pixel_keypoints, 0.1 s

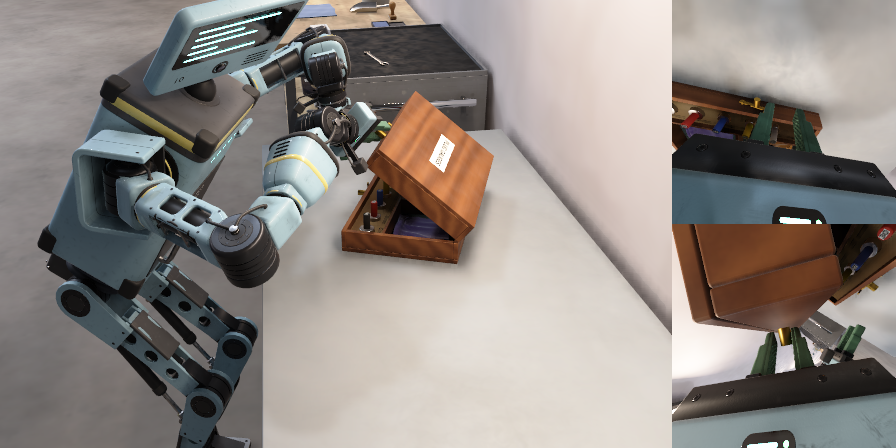R 92 -196 1554, 60 -7 80, -59 63 50, 21. L 24 -175 1793, 23 89 39, 28 -45 85, 28. Base. Camera 794, -4 -88 -47

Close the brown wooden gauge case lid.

R502367508540362510531381506 L497322500
